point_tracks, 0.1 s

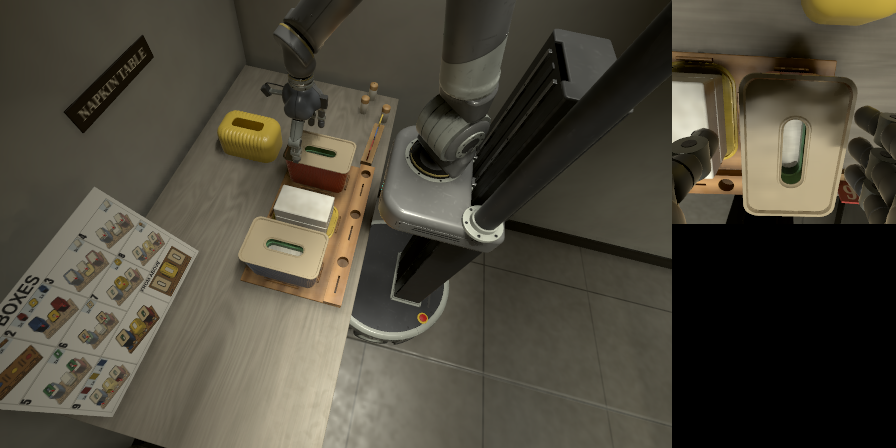R -91 -250 860, -5 46 88, 25 -85 46, 118, tips 0 -72 177, 30 70 179, 0 70 178, -30 72 179. Base. Camera 836, 7 -48 -88
0: (301.4, 101.3, 0.754)
1: (296.0, 153.7, 0.828)
2: (310.2, 119.1, 0.892)
3: (0.000, -0.072, 0.177)
4: (0.030, 0.070, 0.179)
5: (0.000, 0.070, 0.178)
6: (-0.030, 0.072, 0.179)
base: (0.000, 0.000, 0.000)

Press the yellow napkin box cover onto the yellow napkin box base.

0: (288.8, 92.2, 0.768)
1: (282.6, 149.1, 0.834)
2: (300.6, 107.3, 0.914)
3: (0.000, -0.091, 0.177)
4: (0.030, 0.089, 0.179)
5: (0.000, 0.091, 0.178)
6: (-0.030, 0.090, 0.178)
